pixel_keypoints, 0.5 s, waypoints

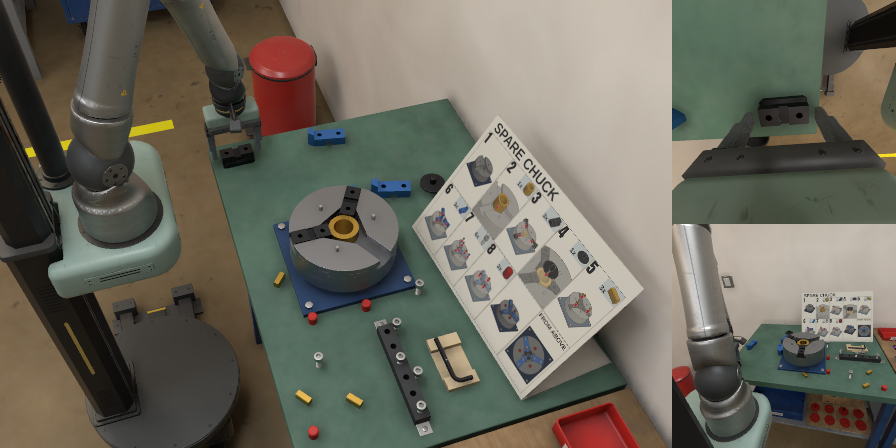R -223 -168 1555, -1 63 78, -94 25 -22, 88. Base. Camera 1140, 1 -63 -78

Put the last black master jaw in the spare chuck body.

R394321496417376494381388498 B500500500
